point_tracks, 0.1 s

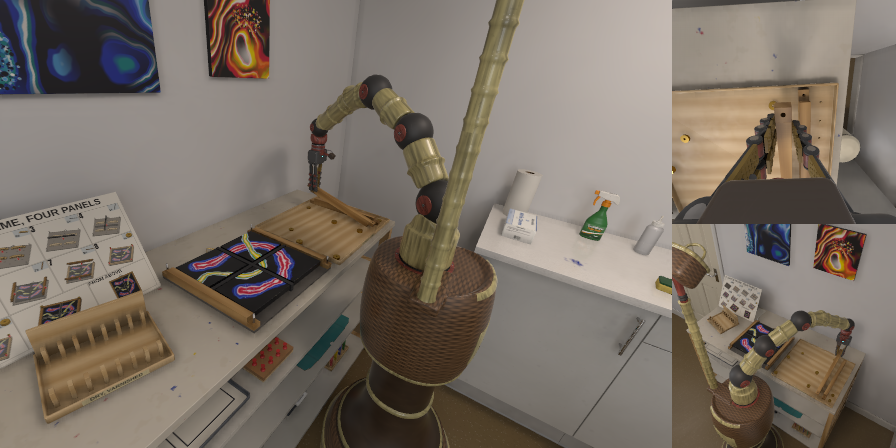R -99 -184 1546, -9 89 44, 52 -33 79, 24. Base. Camera 1515, 10 -89 -45
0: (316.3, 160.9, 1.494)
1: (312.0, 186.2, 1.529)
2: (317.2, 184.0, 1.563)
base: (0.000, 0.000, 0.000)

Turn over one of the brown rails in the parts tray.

0: (315.2, 167.7, 1.509)
1: (310.8, 192.4, 1.546)
2: (315.6, 190.2, 1.579)
